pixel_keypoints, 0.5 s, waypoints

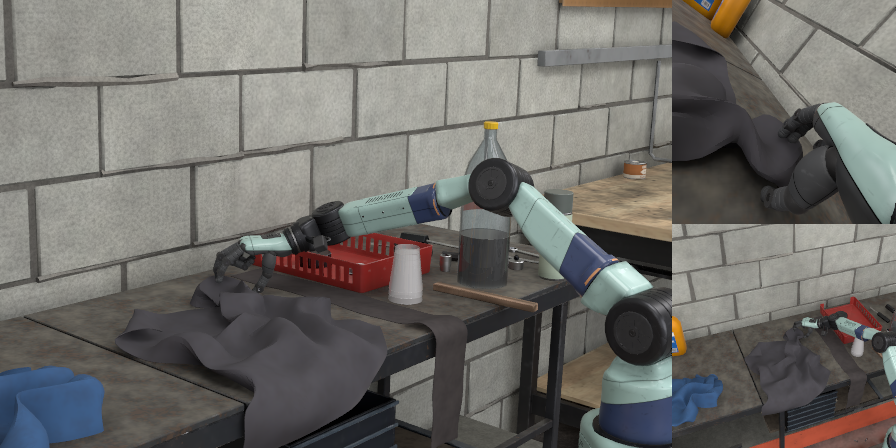R -205 124 2121, -51 85 10, -84 -47 -27, 62, tips 15 8 124, 24 85 125, 6 85 125, -10 40 66, -22 39 60. Camera 1524, 2 -98 -22

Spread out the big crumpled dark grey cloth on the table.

R430515499414601499385578500t500506500i500495500m500495500r500500500l500499500
